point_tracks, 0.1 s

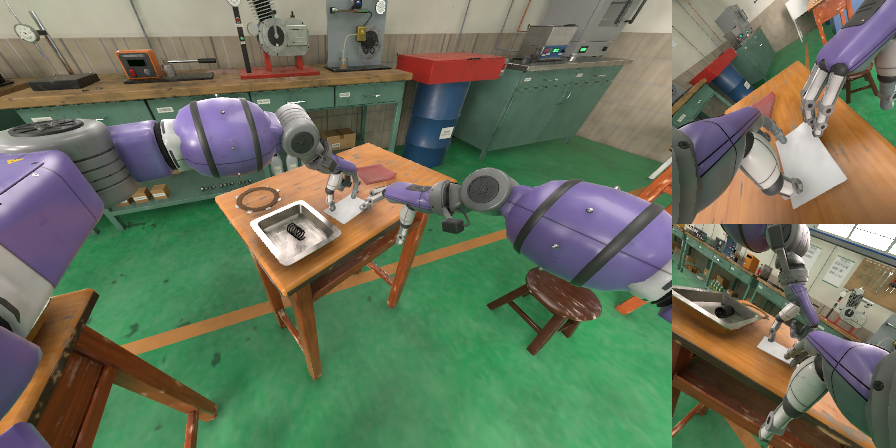R 107 -4 521, -31 58 76, -64 -71 29, 96, tips 15 -12 123, 21 104 125, 3 99 127, -12 106 122. L 16 -63 573, 1 74 67, -70 48 -52, 38, tips 17 -10 124, 21 -84 125, 6 -44 74, -10 -41 66. Head 25 42. Camera 1098, 0 -75 -66
0: (409.5, 184.7, 0.430)
1: (398.8, 239.5, 0.504)
2: (363.9, 204.0, 0.538)
3: (0.015, -0.012, 0.123)
4: (0.021, 0.104, 0.125)
5: (0.003, 0.099, 0.127)
6: (-0.012, 0.106, 0.122)
10: (341.5, 153.9, 0.493)
11: (333.2, 203.5, 0.557)
12: (348.9, 193.8, 0.588)
13: (0.017, -0.010, 0.124)
14: (0.021, -0.084, 0.125)
15: (0.006, -0.044, 0.074)
16: (-0.010, -0.041, 0.066)
head: (0.444, 0.726)

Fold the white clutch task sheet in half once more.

0: (406.1, 184.8, 0.439)
1: (396.2, 238.7, 0.513)
2: (361.7, 204.1, 0.546)
3: (0.015, -0.013, 0.123)
4: (0.021, 0.105, 0.124)
5: (0.004, 0.106, 0.125)
6: (-0.012, 0.107, 0.121)
10: (341.2, 155.7, 0.495)
11: (333.1, 204.8, 0.560)
12: (348.8, 195.0, 0.590)
13: (0.017, -0.011, 0.124)
15: (0.006, -0.044, 0.075)
16: (-0.010, -0.041, 0.065)
head: (0.446, 0.727)
